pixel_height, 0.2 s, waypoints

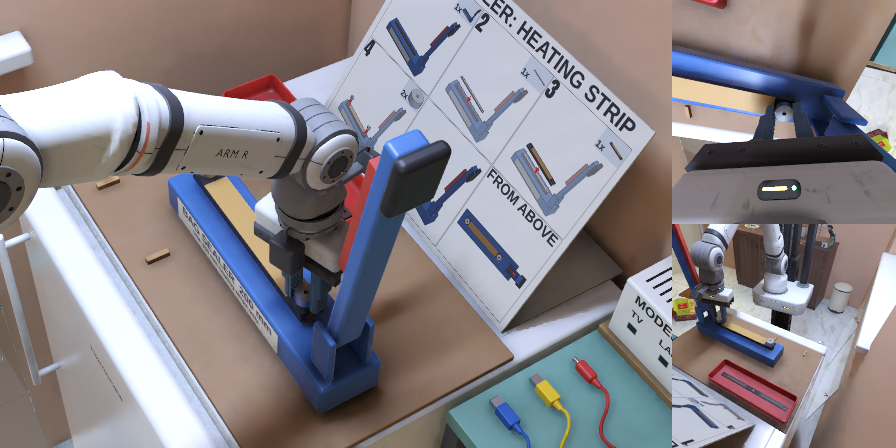R 22 977 746, 1 100 -3, 78 -3 -63, 25. Base. Camera 1077, 4 76 65, 100 -6 0

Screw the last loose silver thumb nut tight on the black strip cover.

R305290101500501499475 B500500500
